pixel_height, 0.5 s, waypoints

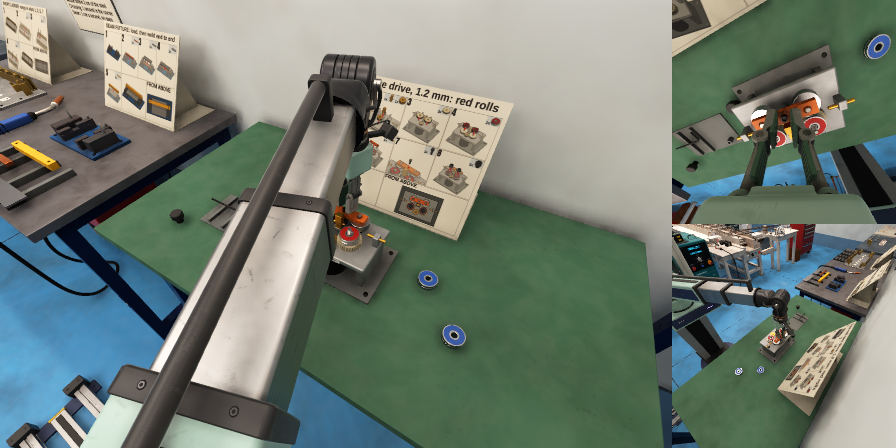R 12 404 446, -1 100 0, 61 1 -79, 16. Base. Camera 546, -2 72 69, 100 2 0

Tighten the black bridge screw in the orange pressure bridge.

R345200142500451500500
